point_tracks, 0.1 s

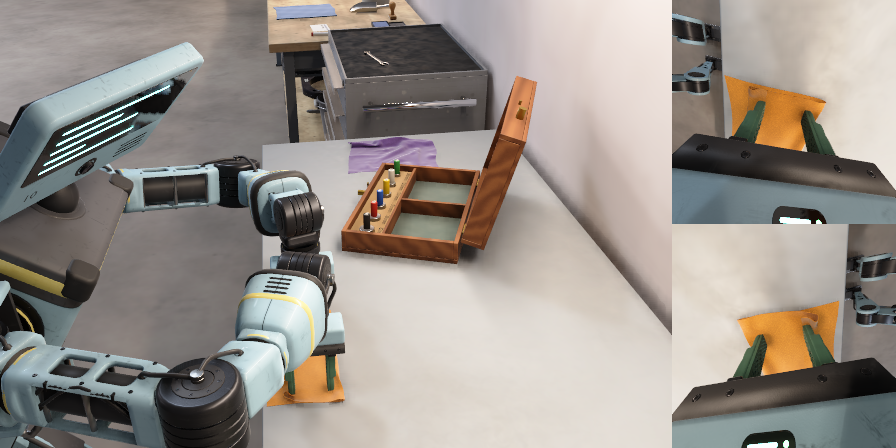R -41 258 1188, 4 87 50, -99 8 -7, 52. L -56 171 1353, 5 90 44, 99 -9 7, 51. Base. Camera 794, -4 -88 -47
0: (305.9, 322.7, 1.128)
1: (332.0, 379.9, 1.190)
2: (287.9, 384.1, 1.185)
10: (300.4, 258.4, 1.301)
11: (324.1, 313.7, 1.356)
12: (285.6, 317.3, 1.351)
base: (0.000, 0.000, 0.000)

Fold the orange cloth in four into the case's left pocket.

0: (303.6, 324.0, 1.129)
1: (330.8, 381.1, 1.191)
2: (284.8, 385.4, 1.186)
10: (298.4, 259.7, 1.301)
11: (322.8, 314.8, 1.356)
12: (282.7, 318.5, 1.351)
